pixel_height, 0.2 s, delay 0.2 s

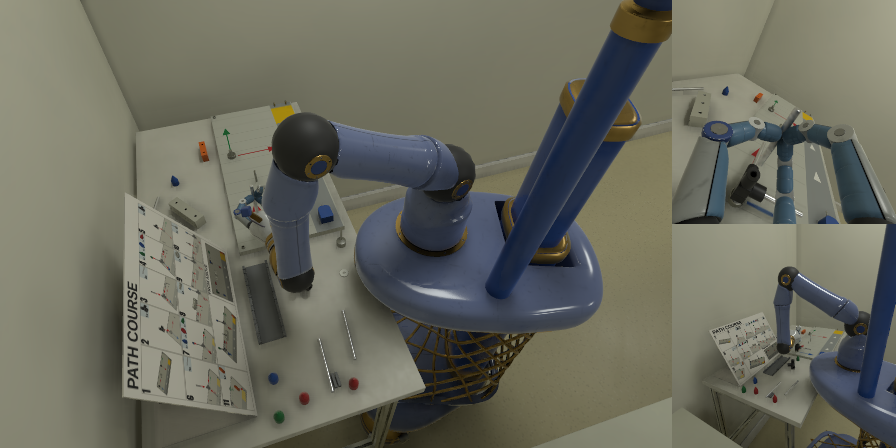R -198 711 689, -44 1 90, 90 -1 44, 1, tips 0 -12 132, 4 5 132, -6 5 132. Base. Camera 868, -1 77 64, 100 1 0

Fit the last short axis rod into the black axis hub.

R254195150501500500511t500517487i479486475m521486476 B500500500
